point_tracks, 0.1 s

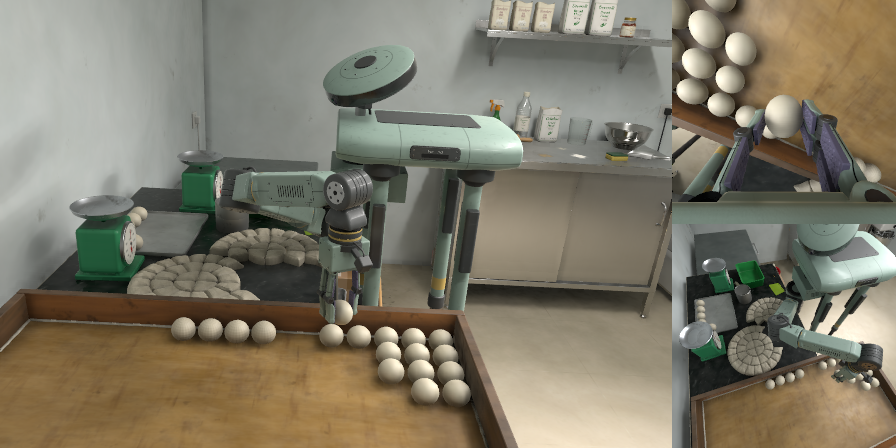R 8 166 1144, -6 94 35, -88 12 -47, 44. Base. Camera 717, 6 -93 -36
0: (342.9, 251.2, 1.102)
1: (353.1, 303.8, 1.158)
2: (324.9, 309.8, 1.129)
base: (0.000, 0.000, 0.000)

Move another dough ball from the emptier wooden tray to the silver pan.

0: (316.0, 241.9, 1.141)
1: (328.4, 294.6, 1.192)
2: (298.2, 296.7, 1.176)
